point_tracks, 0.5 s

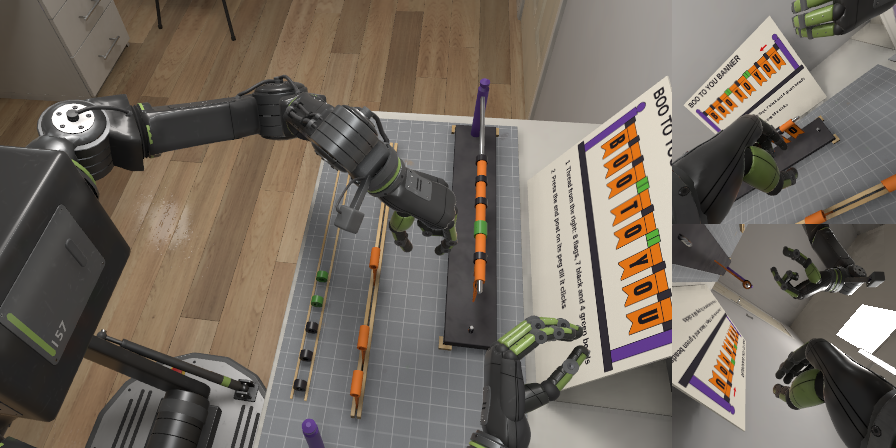R 264 137 627, 90 -43 9, -43 -84 32, 6, tips 15 36 125, 21 58 125, 4 58 125, -13 58 122, -28 60 109. L 127 32 806, 8 59 81, -98 -8 16, 18, tips 15 -24 124, 16 -70 125, 6 -43 74, -10 -40 66, -21 -39 59. Base. Camera 844, -7 -58 -81
0: (476.4, 393.6, 0.616)
1: (576.8, 355.5, 0.623)
2: (563.5, 334.2, 0.631)
3: (0.015, 0.036, 0.125)
4: (0.021, 0.058, 0.125)
5: (0.004, 0.058, 0.125)
6: (-0.013, 0.058, 0.122)
7: (-0.028, 0.060, 0.109)
10: (427.0, 193.1, 0.709)
11: (409.8, 244.3, 0.809)
12: (436.2, 246.6, 0.803)
13: (0.015, -0.024, 0.124)
14: (0.016, -0.070, 0.125)
15: (0.006, -0.043, 0.074)
16: (-0.010, -0.040, 0.066)
17: (-0.021, -0.039, 0.059)
base: (0.000, 0.000, 0.000)

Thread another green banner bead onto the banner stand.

0: (476.5, 393.6, 0.616)
1: (577.0, 355.7, 0.623)
2: (563.6, 334.1, 0.631)
4: (0.021, 0.057, 0.126)
7: (-0.027, 0.060, 0.109)
10: (346.7, 187.2, 0.742)
11: (339.1, 236.9, 0.842)
12: (363.6, 239.2, 0.836)
14: (0.015, -0.070, 0.125)
15: (0.006, -0.044, 0.074)
16: (-0.010, -0.041, 0.065)
